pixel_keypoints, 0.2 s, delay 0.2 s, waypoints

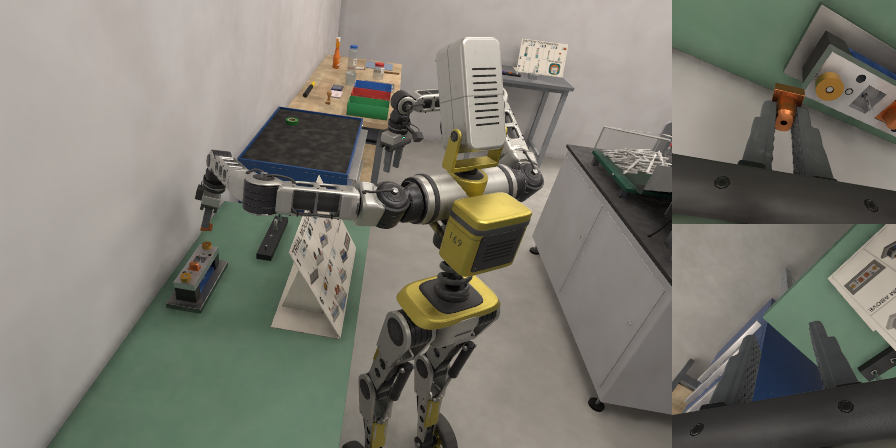R 180 -188 1422, -10 83 55, -64 37 -67, 44. L -392 -8 1325, -33 80 50, 9 56 -82, 15. Base. Camera 910, 9 -83 -55

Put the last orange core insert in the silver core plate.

R560360500559408500549416500 L371470438362523449365517441 B500500500
